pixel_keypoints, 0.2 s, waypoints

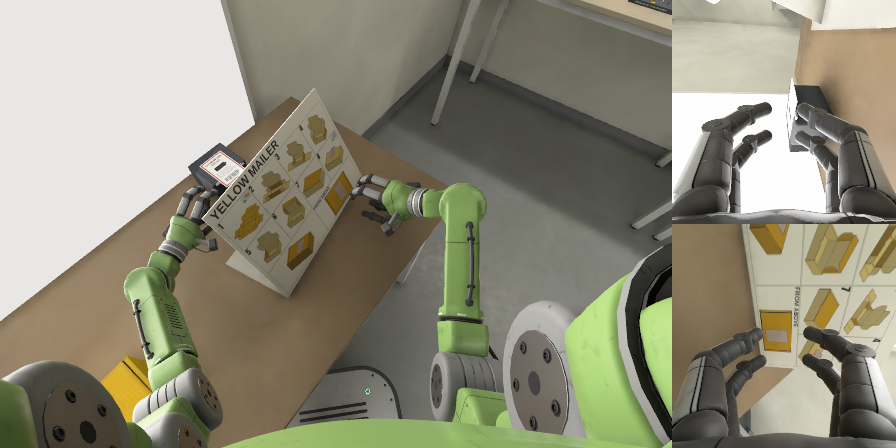R 67 -59 791, -66 -10 75, -54 -63 -56, 44, tips 18 -30 147, 18 30 146, -18 30 147, -18 -30 147. L -321 -66 834, 30 -79 54, -1 56 83, 27, tips 18 22 147, 18 -22 147, -18 -22 147, -18 22 146. Base. Camera 1531, 0 -50 -87

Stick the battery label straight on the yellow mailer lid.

R567466500534476503519447498t500500500i500500500m500500500r500500500 L357511530385466531378447525t500500500i500500500m500500500r500500500 B500500500
